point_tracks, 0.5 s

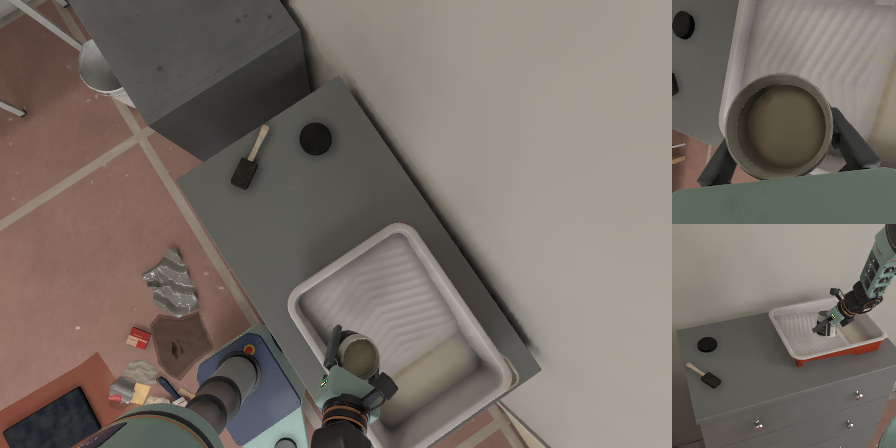R 35 213 578, 16 -47 87, 82 55 14, 70. Camera 719, 0 -8 -100
0: (346.1, 405.3, 0.474)
1: (334.0, 328.8, 0.572)
2: (374.8, 353.6, 0.584)

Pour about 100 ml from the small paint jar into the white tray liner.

0: (397.6, 451.7, 0.463)
1: (382.1, 369.3, 0.567)
2: (411.5, 397.8, 0.579)
